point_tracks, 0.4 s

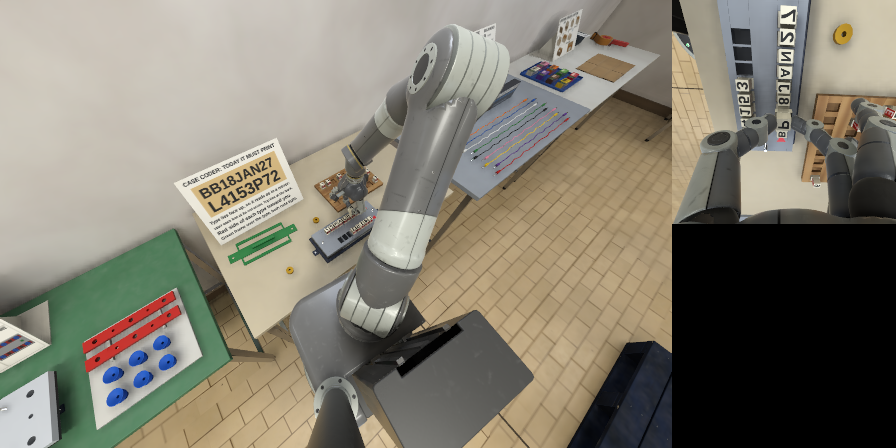R 65 -71 933, 0 51 86, -60 -69 41, 15, tips 0 -21 175, 30 96 176, 0 18 177, -30 101 175. Base. Camera 872, 0 -53 -85
0: (352.5, 187.2, 0.830)
1: (353.1, 208.7, 0.926)
2: (347.9, 203.3, 0.940)
3: (0.000, -0.021, 0.175)
4: (0.030, 0.096, 0.176)
5: (0.000, 0.018, 0.177)
6: (-0.030, 0.101, 0.175)
base: (0.000, 0.000, 0.000)

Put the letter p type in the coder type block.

0: (350.8, 206.9, 0.797)
1: (350.5, 226.0, 0.896)
2: (347.3, 222.5, 0.904)
3: (0.000, -0.012, 0.172)
5: (0.000, 0.005, 0.173)
6: (-0.030, 0.107, 0.170)
